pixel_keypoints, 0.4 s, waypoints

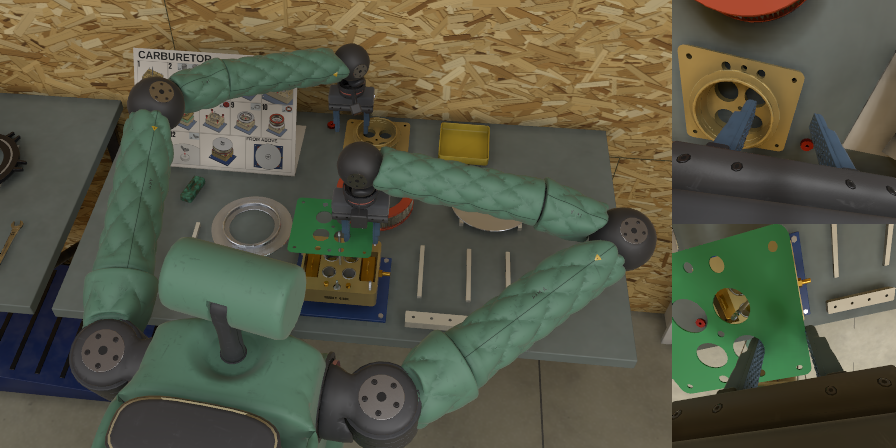R 52 25 1669, 3 65 76, 99 7 -10, 48. L 41 -249 2092, 2 66 75, -99 -8 9, 62. Base. Camera 1512, -2 -65 -76

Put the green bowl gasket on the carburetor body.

R524460502510517501537520502 L515305511502356511529358511 B500500500
